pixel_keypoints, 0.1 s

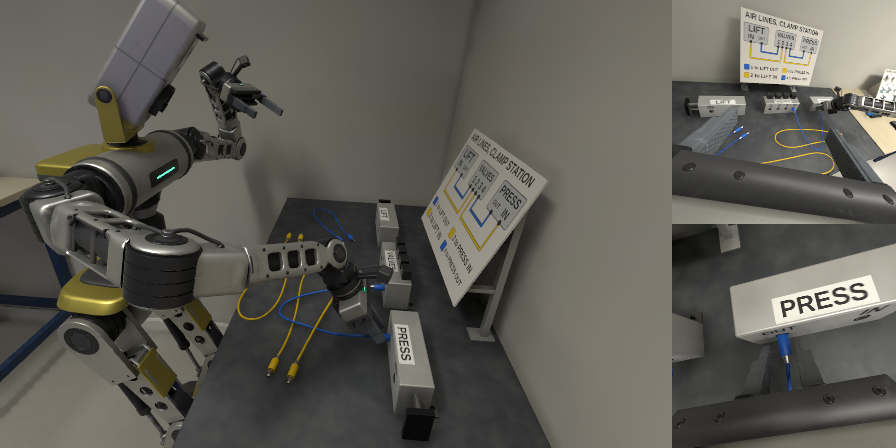R 88 221 732, 51 78 37, -6 45 -89, 28. L -197 -315 996, 79 58 -21, -45 31 -84, 110. Base. Camera 581, 5 -89 -45

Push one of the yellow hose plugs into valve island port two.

R501579474529630478531655477 L399300500 B500500500
